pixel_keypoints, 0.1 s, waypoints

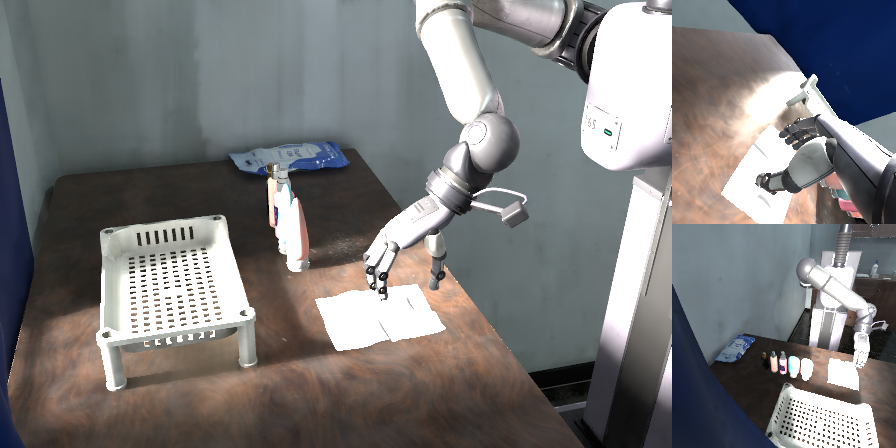R 90 78 869, 0 89 46, -97 12 -23, 55, tips 13 5 104, 18 73 105, 4 73 105, -11 74 102. Camera 1325, 0 -89 -46

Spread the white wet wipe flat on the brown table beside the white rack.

R580444497604569498544581496t500497500i500504500m500504500r500503500
